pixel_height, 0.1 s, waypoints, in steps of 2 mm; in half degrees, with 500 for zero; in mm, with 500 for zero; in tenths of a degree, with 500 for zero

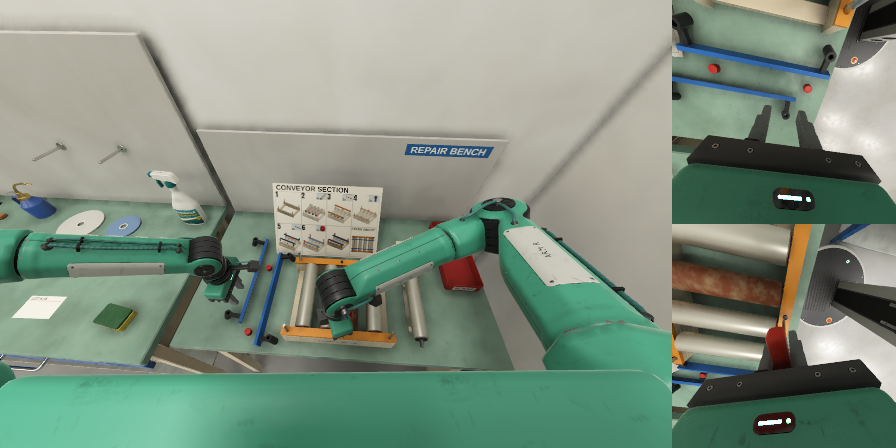R 1 642 191, 0 100 -1, 29 -1 -96, 15. L -295 642 277, 1 100 0, -7 1 -100, 37. Base. Camera 1674, 0 76 65, 100 0 0

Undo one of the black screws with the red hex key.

R335322517501560500485 L236293516500499500500 B500500500
